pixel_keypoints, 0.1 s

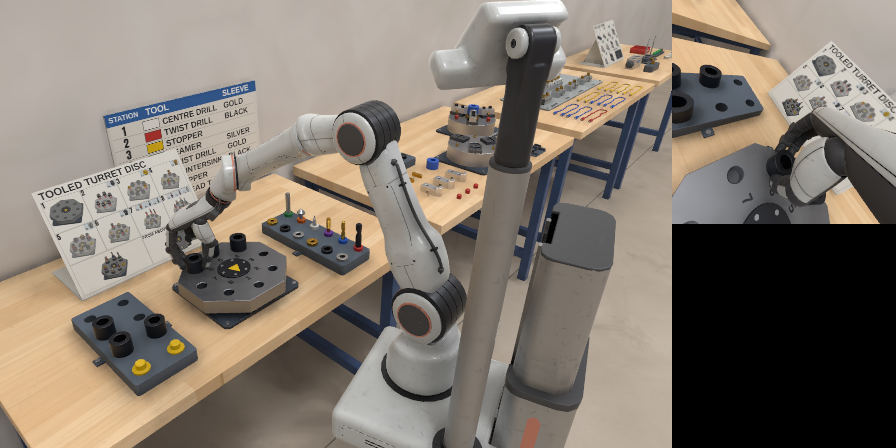R -373 99 1366, 0 87 50, -98 -10 18, 36, tips 21 37 176, 34 95 178, 9 95 177, -15 61 79, -31 60 72. Base. Camera 855, 1 -87 -50

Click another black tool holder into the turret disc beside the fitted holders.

R352492498366553498351550497t504532489i497484495m499485494r500501500l501500500 B500500500
